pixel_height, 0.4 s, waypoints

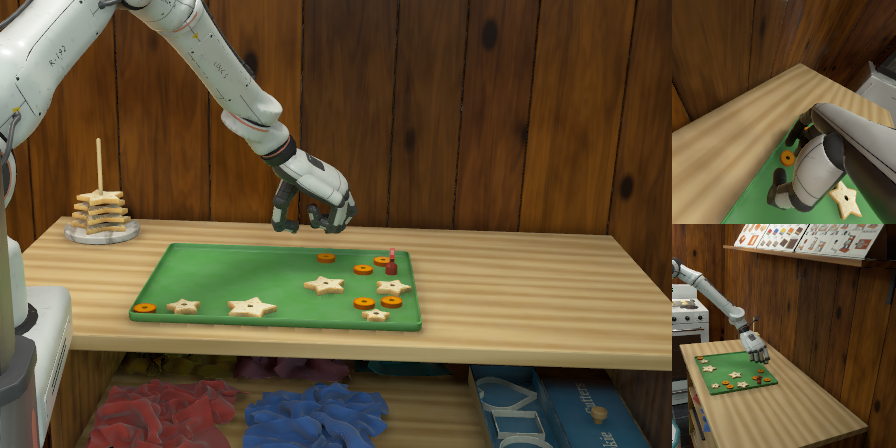R -31 521 1621, -9 96 26, 98 4 20, 27, tips 24 32 155, 24 100 156, 9 62 105, -14 57 94, -30 55 85. Base. Camera 573, 1 29 96, 100 -3 0

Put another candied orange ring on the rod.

R327249025501508500501t501500500i499501500m500500500r500500500l500500500 B500500500
